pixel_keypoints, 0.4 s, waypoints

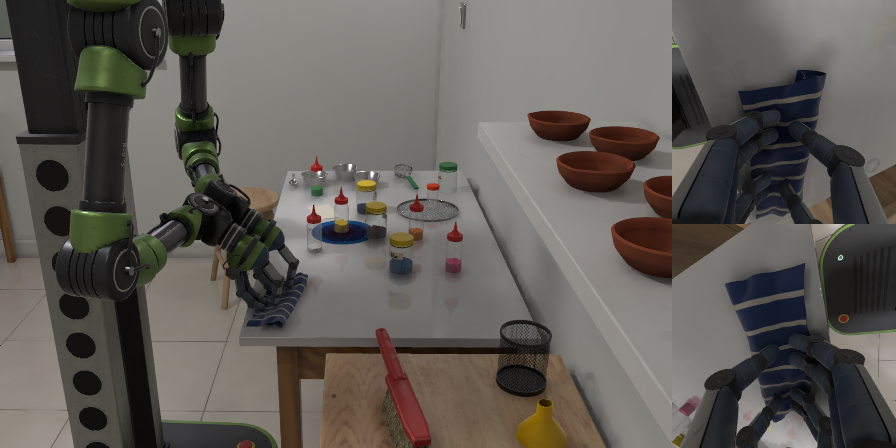R -146 164 1500, 34 87 35, -91 22 34, 9, tips 0 -13 146, 12 14 146, -12 12 147. L -120 132 1577, 33 88 35, 92 -22 -33, 10, tips 0 14 145, 12 -12 147, -12 -13 147. Base. Camera 728, -1 -93 -37

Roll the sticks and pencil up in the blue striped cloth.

R414538498443608497424613500t500496500i500523505m500504500 L429513498456581497439586500t500504500i500496500m500483503 B500500500
